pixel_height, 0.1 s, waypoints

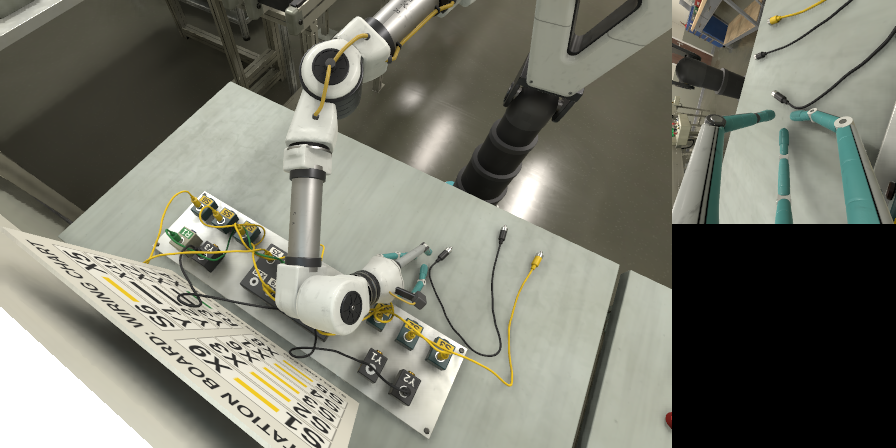R 169 661 252, 63 62 47, -50 79 -37, 25, tips 0 -22 200, 15 8 200, -15 9 200. Base. Camera 688, -2 89 46, 100 2 0

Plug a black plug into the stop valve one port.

R439255050500489500499t500500500i500499500m501499500 B500500500
